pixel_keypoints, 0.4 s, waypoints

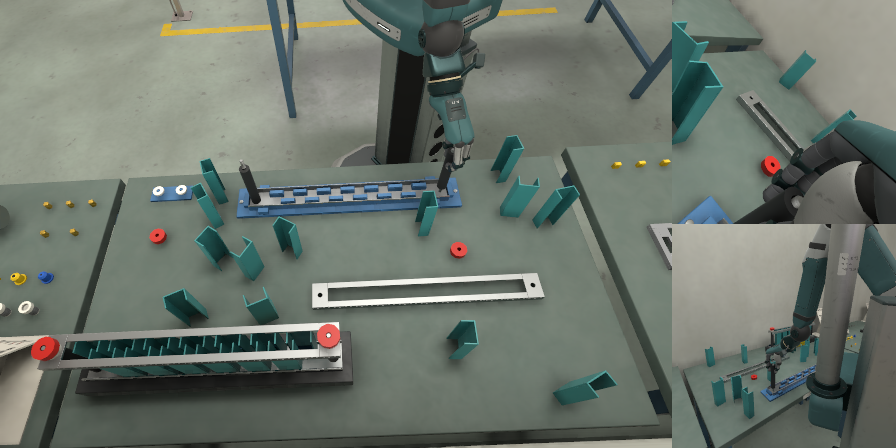R 239 -138 809, 6 53 84, 21 82 -53, 15, tips 16 31 125, 24 61 126, 7 62 125. Base. Camera 773, -4 -50 -86

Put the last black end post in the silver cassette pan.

R622347529609405520612415530t501504499i499497499m499499499 B500500500
